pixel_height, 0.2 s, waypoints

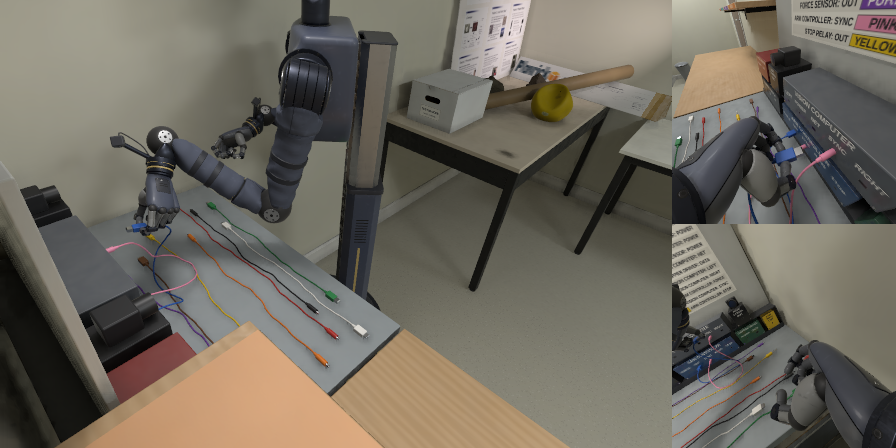R -312 625 1180, 4 50 -86, -100 0 -5, 13, tips 17 27 107, 17 67 108, 6 43 74, -10 40 66, -21 39 59. L -419 595 747, -42 85 -32, -61 -1 79, 5, tips 18 -32 106, 18 -60 108, 6 -44 65, -10 -42 58, -21 -41 52. Base. Camera 786, 4 59 81, 100 -6 0

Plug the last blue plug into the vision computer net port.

R227158162500500500500t500500500i500500500m500501499r500500500l500500500 L143240185500489500497t500499499i501504498m500500501r500500501l500501501 B500500500
